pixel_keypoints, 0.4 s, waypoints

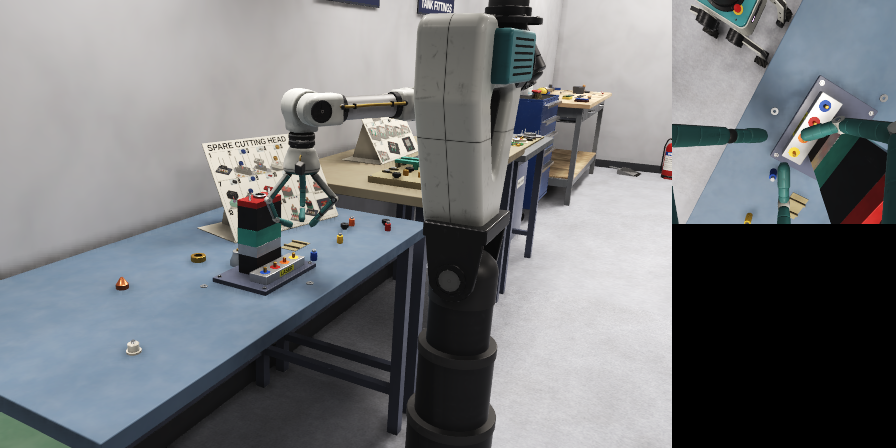R -81 20 1388, -2 96 29, -87 -16 46, 44, tips 0 -28 168, 25 14 169, -25 14 169. Base. Camera 548, 3 -96 -29

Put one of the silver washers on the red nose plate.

R471480510478555514463549506t500511498i492496497m508496497 B500500500
